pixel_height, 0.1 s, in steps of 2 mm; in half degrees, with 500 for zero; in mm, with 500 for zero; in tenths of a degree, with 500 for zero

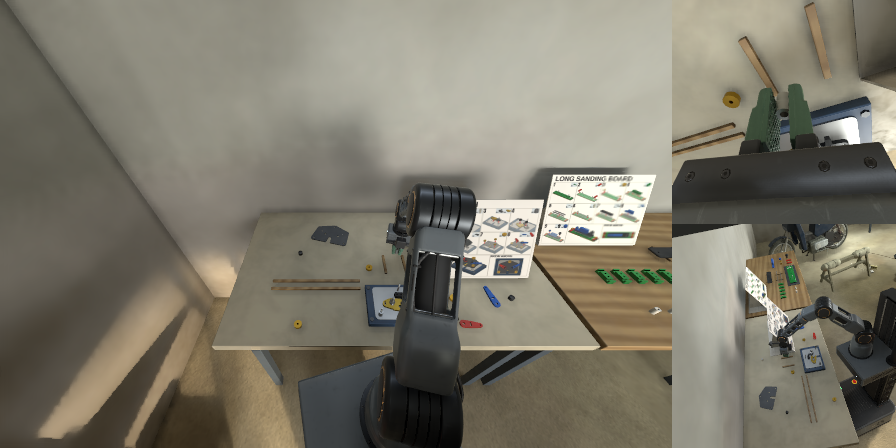R 230 659 566, 0 100 1, 97 1 -22, 12. Base. Camera 1615, 0 68 73, 100 0 0

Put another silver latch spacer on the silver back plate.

R403259480499492500488 B500500500
